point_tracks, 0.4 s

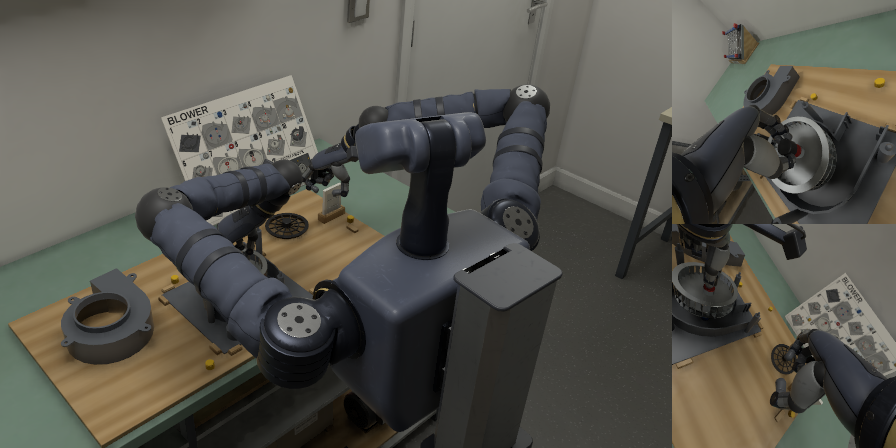R -24 -67 1620, -2 82 57, -95 -19 23, 18, tips 17 23 106, 17 70 108, 6 43 74, -10 40 66, -21 39 60. L -213 70 1513, -2 82 57, 98 -11 19, 20, tips 14 -28 124, 24 -63 125, 6 -64 125, -10 -43 56, -22 -42 51. Base. Camera 1050, 2 -82 -57
0: (325.4, 148.2, 1.552)
1: (332.6, 195.6, 1.616)
2: (316.8, 192.6, 1.625)
3: (0.017, 0.023, 0.106)
4: (0.017, 0.070, 0.108)
5: (0.006, 0.043, 0.074)
6: (-0.010, 0.040, 0.066)
7: (-0.021, 0.039, 0.060)
10: (232.7, 209.2, 1.445)
11: (245.5, 254.6, 1.517)
12: (226.7, 256.8, 1.509)
13: (0.014, -0.028, 0.124)
14: (0.024, -0.063, 0.125)
15: (0.006, -0.064, 0.125)
16: (-0.010, -0.043, 0.056)
17: (-0.022, -0.042, 0.051)
base: (0.000, 0.000, 0.000)

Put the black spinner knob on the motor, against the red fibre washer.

0: (325.5, 148.2, 1.552)
1: (332.7, 195.7, 1.616)
2: (316.7, 192.7, 1.625)
3: (0.017, 0.023, 0.107)
6: (-0.010, 0.040, 0.065)
7: (-0.021, 0.039, 0.059)
10: (233.0, 212.3, 1.449)
11: (242.3, 257.8, 1.519)
12: (230.6, 259.2, 1.514)
13: (0.016, -0.038, 0.121)
14: (0.023, -0.058, 0.124)
15: (0.006, -0.059, 0.123)
16: (-0.011, -0.043, 0.056)
17: (-0.021, -0.042, 0.051)
